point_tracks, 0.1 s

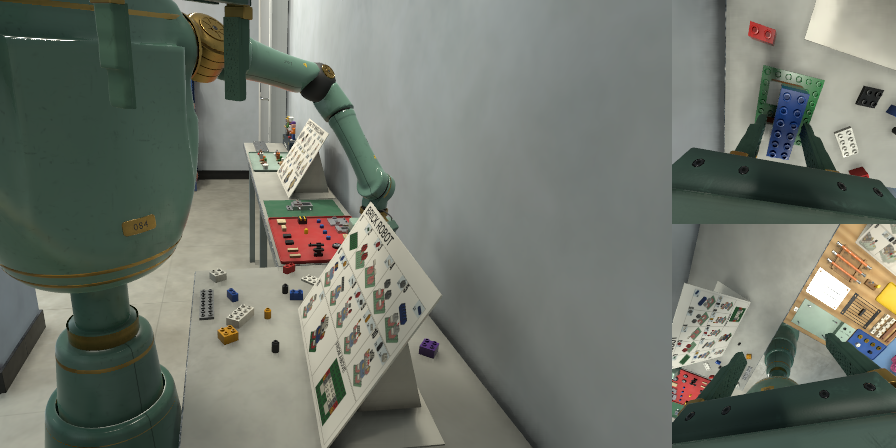R -131 -117 414, -6 94 34, -56 26 -79, 110. L 84 104 1212, -6 94 34, -98 2 -22, 48. Base. Camera 567, 6 -94 -34
0: (176.5, -69.6, 0.373)
1: (237.8, 86.5, 0.466)
2: (115.7, 91.4, 0.363)
10: (372.0, 219.3, 1.171)
11: (355.3, 264.2, 1.204)
12: (380.8, 263.2, 1.219)
base: (0.000, 0.000, 0.000)

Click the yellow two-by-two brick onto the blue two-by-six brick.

0: (177.0, -69.1, 0.373)
1: (238.2, 86.9, 0.466)
2: (116.1, 91.8, 0.363)
10: (372.5, 213.1, 1.165)
11: (355.6, 258.3, 1.199)
12: (381.3, 257.4, 1.213)
